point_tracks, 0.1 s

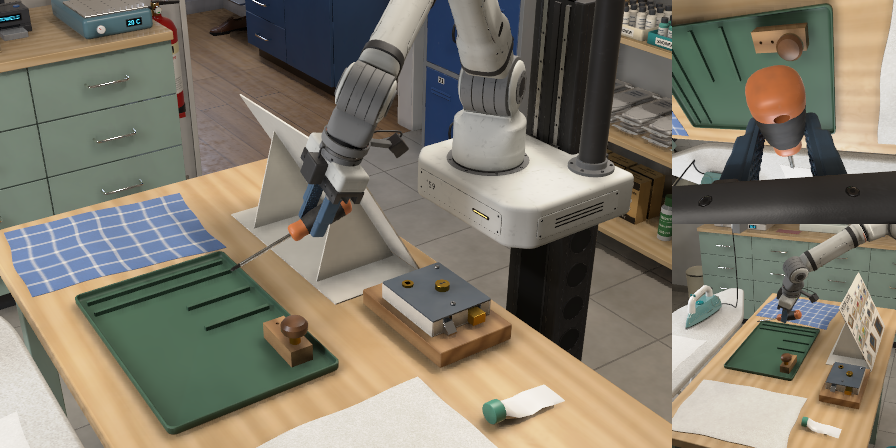R -34 -6 1399, -33 77 54, 44 63 -64, 32. Base. Camera 933, -2 -88 -47
0: (339.3, 153.3, 1.334)
1: (304.9, 208.0, 1.416)
2: (319.6, 230.1, 1.383)
base: (0.000, 0.000, 0.000)

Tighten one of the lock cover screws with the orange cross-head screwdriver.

0: (367.5, 146.3, 1.337)
1: (356.4, 203.6, 1.427)
2: (364.7, 211.9, 1.415)
